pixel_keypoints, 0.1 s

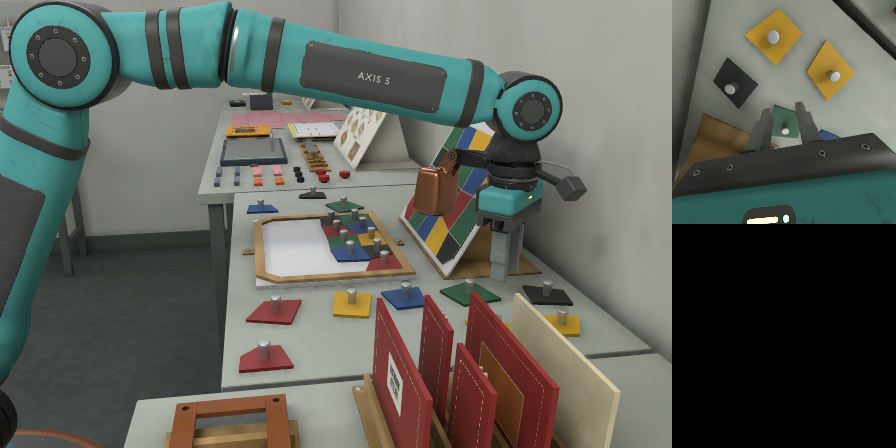R 236 61 833, 1 95 32, -61 26 -75, 32. Camera 383, -1 -95 -31

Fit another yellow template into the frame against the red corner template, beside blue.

R721453446717573450707594445
